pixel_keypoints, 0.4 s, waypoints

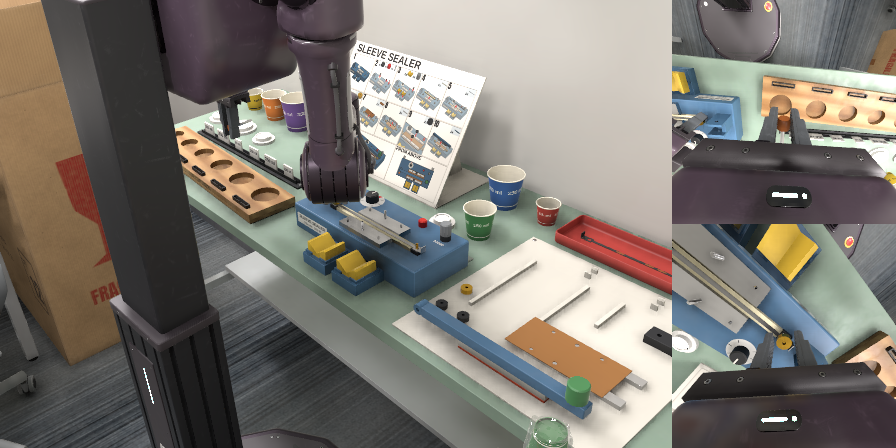R -1 -55 1425, 6 85 52, -100 2 9, 29. L -223 -198 1461, 6 85 52, -64 -37 68, 17. Base. Camera 779, -6 -85 -52

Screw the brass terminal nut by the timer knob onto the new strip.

R496381500510456506488463494 L387279500393359496398362504 B500500500
